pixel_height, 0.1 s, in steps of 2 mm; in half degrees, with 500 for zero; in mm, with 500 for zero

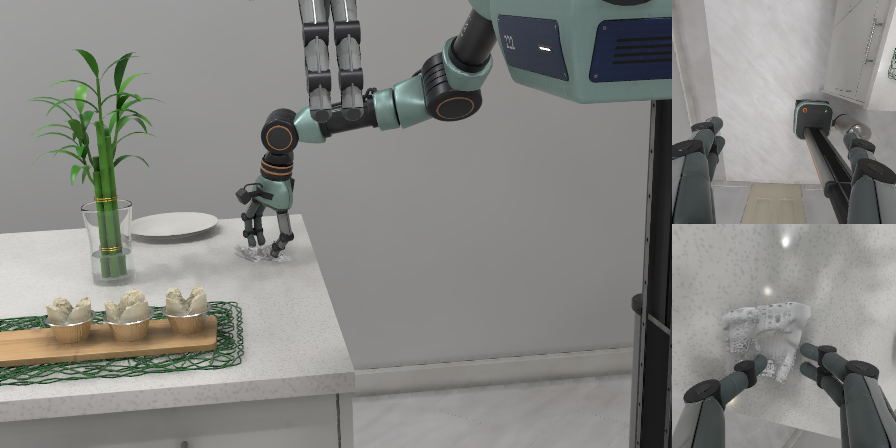R -154 481 1716, -19 96 19, -68 -28 68, 35, tips 0 -27 145, 12 25 147, -12 25 147. L -12 81 739, 0 100 0, -12 0 99, 126, tips 0 75 145, 12 -74 147, -12 -74 147. Camera 1415, -1 25 97, 100 4 0

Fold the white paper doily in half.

R265243468513500514504t500497501i500501500m500502500 L324088667500500500500
